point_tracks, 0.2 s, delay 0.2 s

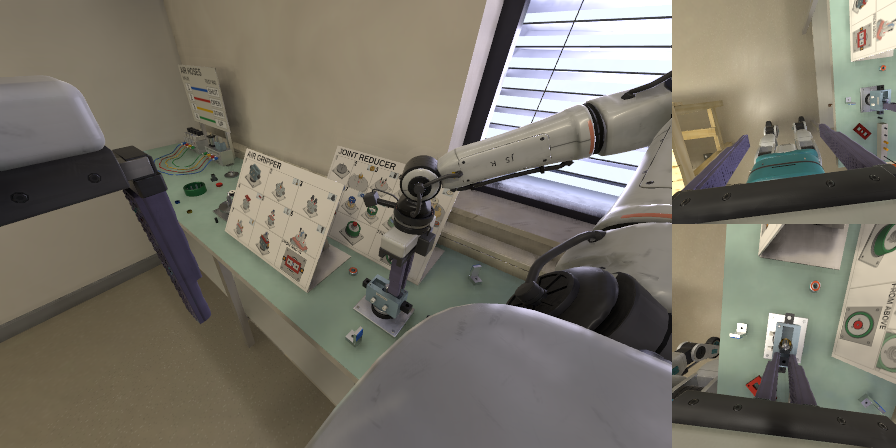R 136 137 560, -1 82 57, 66 -43 62, 16. L -163 98 168, 0 82 58, 64 -44 63, 128. Base. Head -50 35. Camera 540, 0 -82 -57
0: (405.5, 242.9, 0.491)
1: (392.1, 289.5, 0.549)
2: (400.2, 280.2, 0.571)
10: (-79.9, 222.9, 0.099)
11: (199.2, 300.0, 0.215)
12: (-100.9, 493.6, 0.122)
base: (0.000, 0.000, 0.000)
head: (-0.872, 0.611)

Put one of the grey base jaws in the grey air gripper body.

0: (405.3, 244.2, 0.493)
1: (390.2, 292.5, 0.547)
2: (401.5, 279.4, 0.578)
